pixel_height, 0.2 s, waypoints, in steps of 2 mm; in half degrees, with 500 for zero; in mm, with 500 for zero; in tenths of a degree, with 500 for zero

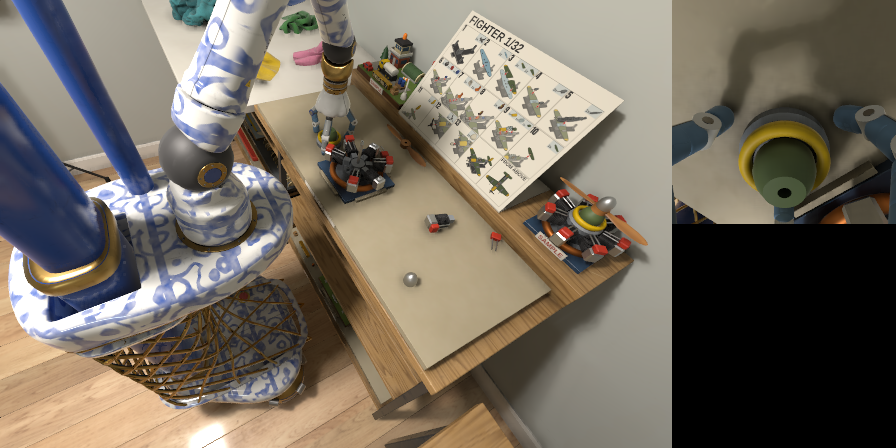R 41 576 739, 0 100 0, 74 0 -67, 91, tips 0 -51 146, 44 25 146, -52 30 146. Base. Camera 1451, 8 80 60, 99 -10 0

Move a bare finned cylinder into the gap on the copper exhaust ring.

R329134442500500500482t500511501i491495501m510494501 B500500500
